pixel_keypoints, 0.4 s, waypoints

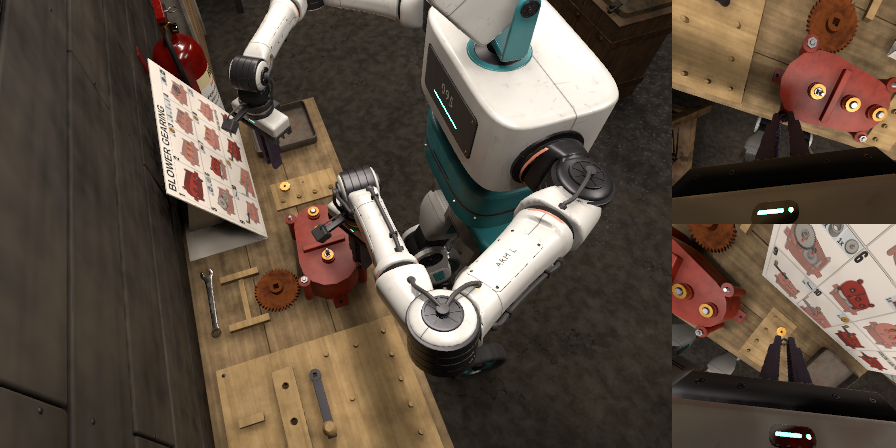R -148 -151 1139, 7 52 85, -75 -53 39, 12. L 56 74 1020, 7 53 85, -70 -58 42, 14. Base. Camera 1824, -7 -53 -85

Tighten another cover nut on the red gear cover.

R427351500440406502434401498 L523507500525545498524557502 B499500500
